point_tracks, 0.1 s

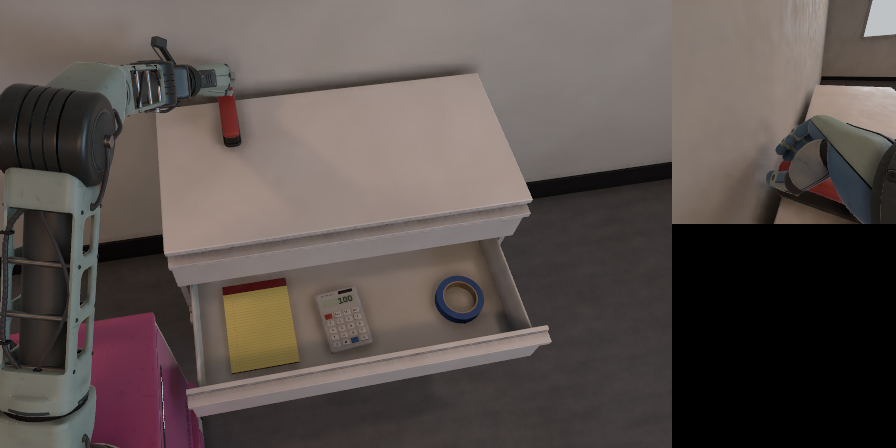R -259 -320 1292, -16 -21 97, 98 -14 13, 22, tips 13 22 105, 18 57 105, 3 56 105, -11 57 102, -26 60 92. Camera 1706, 5 -53 -85
0: (211.2, 70.9, 1.176)
1: (203.6, 74.1, 1.289)
2: (223.3, 71.8, 1.295)
3: (0.013, 0.022, 0.105)
4: (0.018, 0.057, 0.105)
5: (0.003, 0.056, 0.105)
6: (-0.011, 0.057, 0.102)
7: (-0.026, 0.060, 0.092)

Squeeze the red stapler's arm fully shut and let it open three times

0: (211.4, 72.1, 1.178)
1: (203.8, 75.1, 1.292)
2: (223.4, 72.9, 1.297)
6: (-0.010, 0.057, 0.102)
7: (-0.024, 0.059, 0.092)
